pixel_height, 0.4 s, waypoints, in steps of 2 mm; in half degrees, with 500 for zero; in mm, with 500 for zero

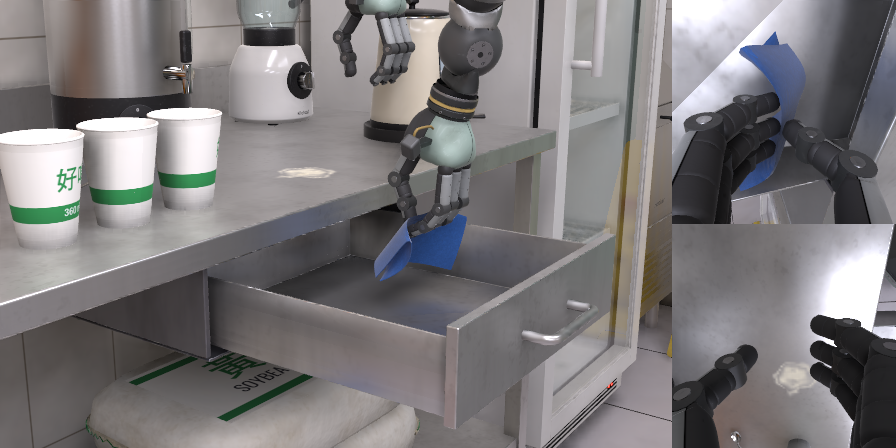R 49 132 1432, -9 99 7, 80 12 -59, 44, tips 0 -32 145, 23 30 146, 0 30 147, -23 30 146. L 103 297 1162, -24 95 18, -77 -31 57, 1, tips 0 8 144, 23 -12 147, 0 -11 148, -23 -13 147. Camera 1090, 0 25 97, 100 0 0

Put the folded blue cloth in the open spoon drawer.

R367069479500500500501t500500500i500500500m500500500r500500500 L414223392482500475499t500496498i500500500m500505498r500500500
